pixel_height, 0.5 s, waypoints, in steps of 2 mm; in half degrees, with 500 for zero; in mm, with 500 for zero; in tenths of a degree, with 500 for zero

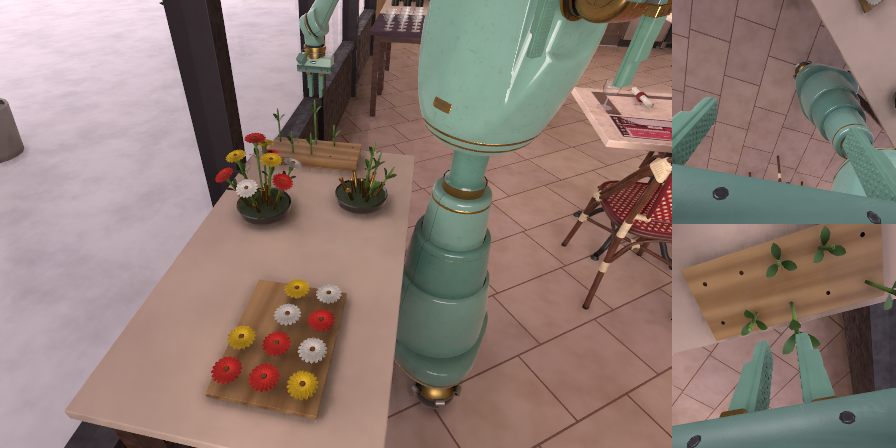R -67 513 1317, -1 100 0, -97 -1 23, 22. L 295 157 508, 0 100 0, -49 0 87, 110. Base. Camera 1551, 0 63 77, 100 0 0

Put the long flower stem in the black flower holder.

R312093512500499499500 L576059697 B500500500
